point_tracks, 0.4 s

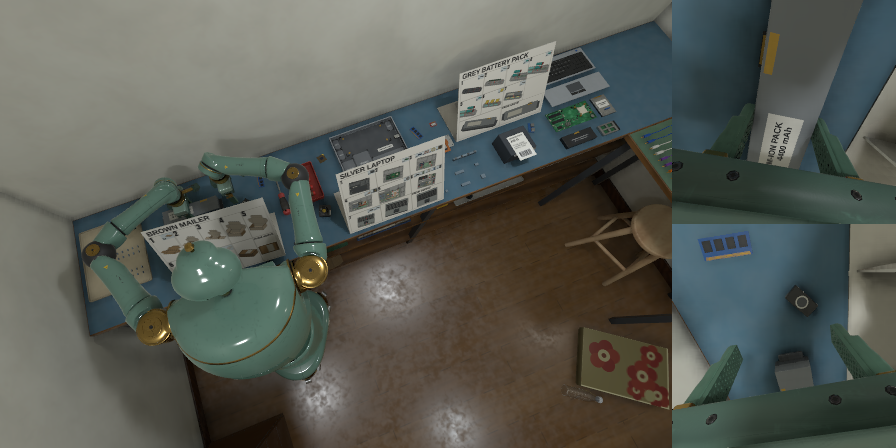R -415 -137 1361, 3 30 95, 34 89 -29, 95. L -599 -56 1414, 2 30 95, 32 90 -29, 59. Base. Camera 1354, -2 -30 -95
0: (220.0, 175.4, 1.247)
1: (226.8, 176.2, 1.378)
2: (234.2, 201.2, 1.344)
10: (176.0, 198.6, 1.299)
11: (191.5, 217.9, 1.402)
12: (187.7, 200.8, 1.425)
base: (0.000, 0.000, 0.000)

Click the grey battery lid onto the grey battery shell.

0: (220.1, 175.5, 1.247)
1: (226.9, 176.3, 1.378)
2: (234.3, 201.3, 1.344)
10: (173.3, 194.5, 1.296)
11: (188.5, 213.2, 1.400)
12: (185.9, 198.0, 1.421)
